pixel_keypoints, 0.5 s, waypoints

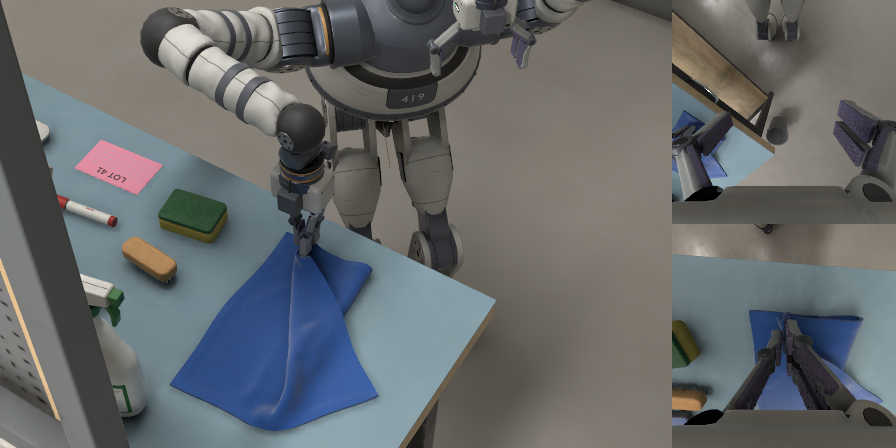R -48 20 1699, 0 66 75, 88 36 -32, 4. L 216 -242 1704, 0 65 76, 98 -17 14, 120. Camera 2233, 0 -65 -76

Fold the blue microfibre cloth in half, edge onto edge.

R463447508451516511479535506 L647170500682254500595274500
